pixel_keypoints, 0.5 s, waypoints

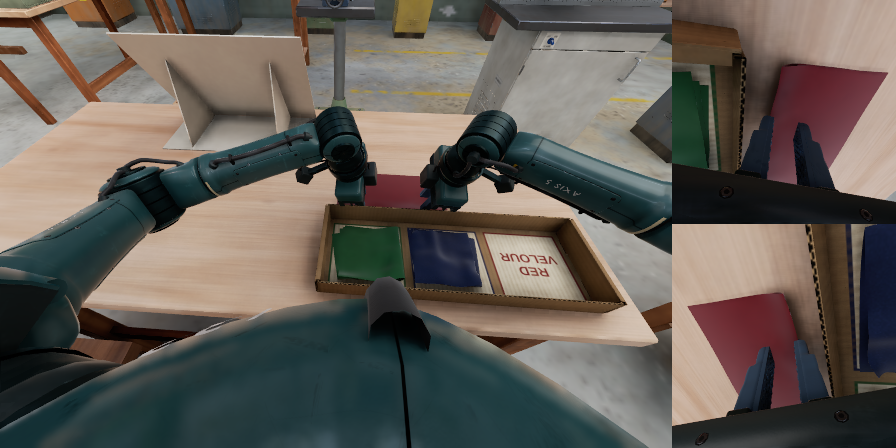R 199 -53 558, -7 32 94, -9 94 -33, 21. L 55 -61 565, 25 34 91, 11 -94 32, 21. Base. Head 10 52. Camera 441, 0 -62 -79

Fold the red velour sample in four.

R621388466592439463594463449 L515380463525434460524457446 B500500500 E499500
